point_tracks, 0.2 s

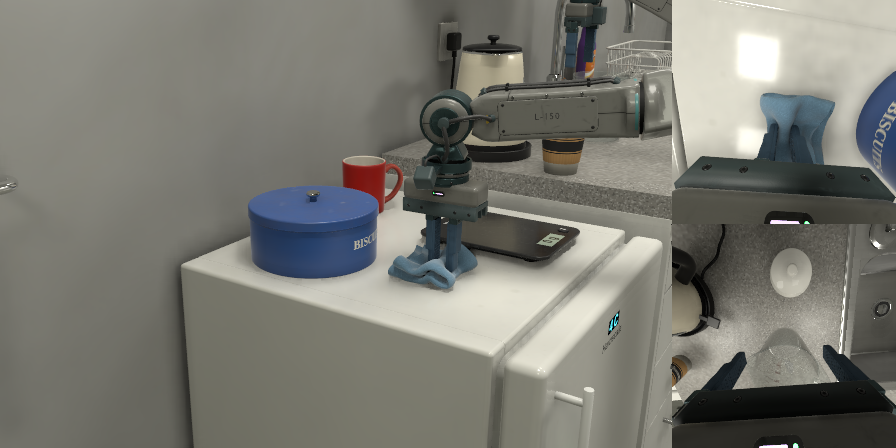R 541 -366 1716, 1 95 31, 58 -26 78, 110. L 155 53 1120, 0 95 31, -85 -16 50, 17. Camera 425, -1 -95 -31
0: (583.7, 2.1, 1.679)
1: (568.7, 61.1, 1.666)
2: (588.1, 55.7, 1.766)
10: (445.0, 179.4, 1.083)
11: (430.0, 257.4, 1.129)
12: (453.5, 262.1, 1.110)

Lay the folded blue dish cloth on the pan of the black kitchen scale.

0: (583.3, 2.3, 1.678)
1: (568.2, 61.2, 1.665)
2: (587.7, 55.7, 1.766)
10: (444.8, 182.1, 1.085)
11: (431.1, 260.1, 1.130)
12: (452.1, 264.3, 1.113)
